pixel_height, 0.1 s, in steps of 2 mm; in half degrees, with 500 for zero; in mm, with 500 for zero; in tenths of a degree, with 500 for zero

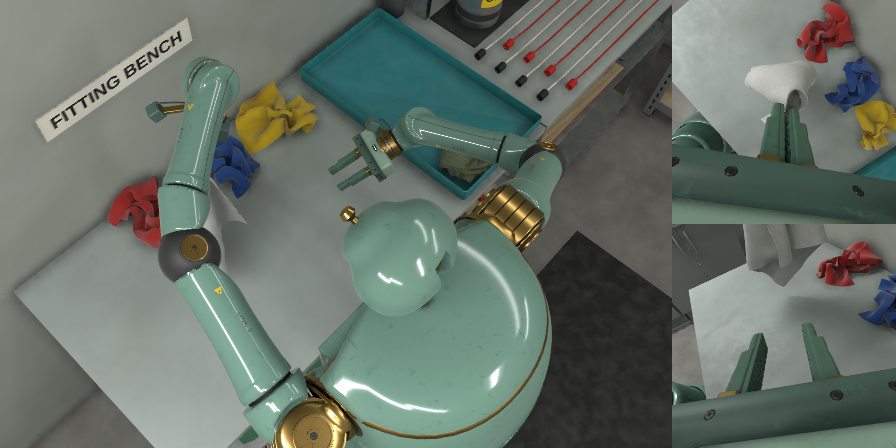R 15 1345 884, -83 41 -38, -42 0 91, 37. L -252 1087 765, -26 96 1, 3 0 100, 2. Base. Camera 2330, 1 87 49, 100 -1 0

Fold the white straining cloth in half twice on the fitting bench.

R338177493500500500500 L200155622500510500498 B500500500
